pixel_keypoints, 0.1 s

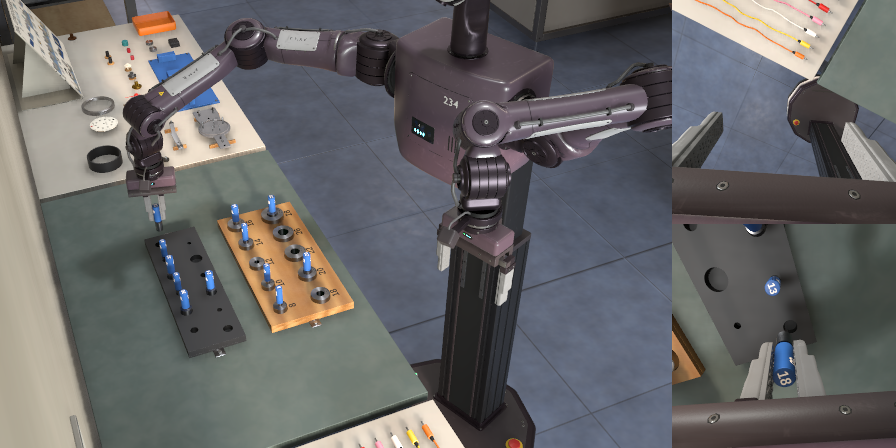R -432 -23 2055, 1 79 62, -99 11 -13, 17. L 225 91 1414, 1 79 62, -70 -43 57, 110. Base. Camera 1350, -1 -79 -62

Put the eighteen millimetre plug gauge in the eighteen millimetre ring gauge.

R328418485340480485332481486 L640496500604554500665609500 B500500500
